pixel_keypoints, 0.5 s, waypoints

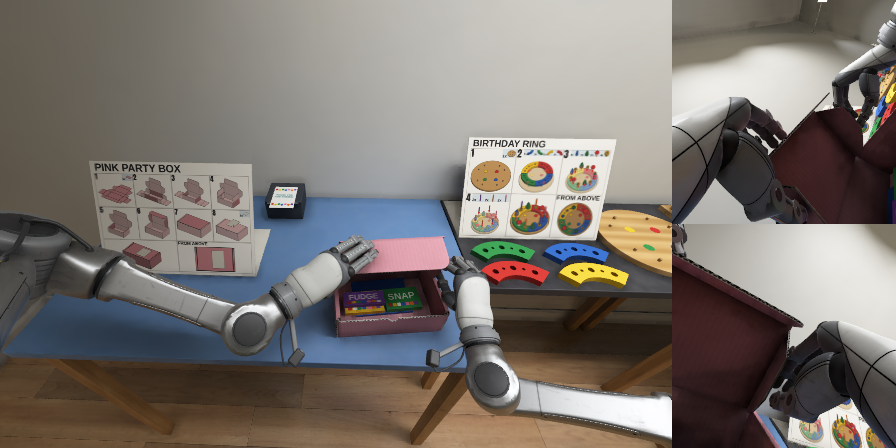R 237 108 635, -9 -22 97, 17 -96 -20, 4, tips 17 40 134, 25 59 135, 7 61 136, -11 61 132. L 36 84 579, 47 -11 87, -64 63 43, 81, tips 11 -3 134, 24 -101 135, 7 -98 135, -11 -93 132. Base. Head 0 41. Camera 1427, 0 -75 -66

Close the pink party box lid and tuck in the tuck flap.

R635608500603580501607561499t500500500i500503501m500499500r500500500 L487587506503578500532543510t500498500i501502501m500501500r500500500 B500500500
